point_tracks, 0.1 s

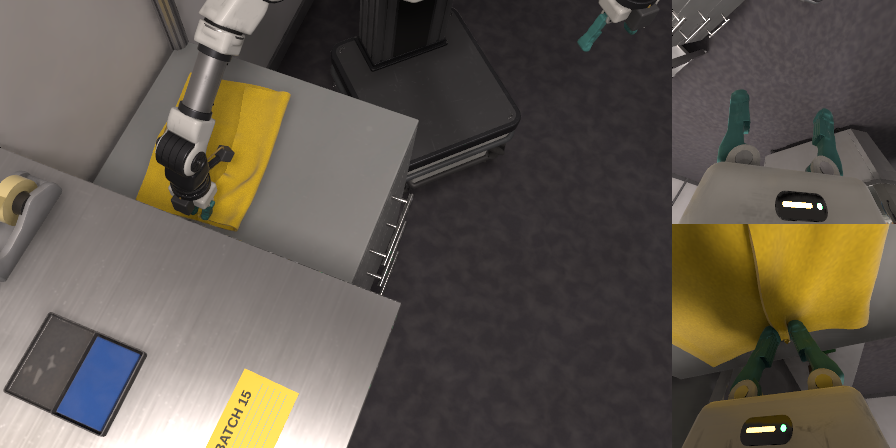R -258 -27 1175, -4 46 89, 91 39 -16, 10. L 443 -309 1008, 1 38 93, 92 -36 14, 72. Camera 1207, -1 -38 -93
0: (187.9, 175.5, 1.068)
1: (192.1, 205.7, 1.177)
2: (205.9, 211.7, 1.173)
10: (640.7, -22.1, 0.896)
11: (631.9, 23.7, 1.014)
12: (583.1, 41.9, 1.001)

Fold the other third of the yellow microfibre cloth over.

0: (190.7, 176.3, 1.068)
1: (195.5, 207.3, 1.177)
2: (207.0, 212.3, 1.173)
10: (640.6, -22.1, 0.896)
11: (631.8, 23.8, 1.014)
12: (583.1, 41.9, 1.001)
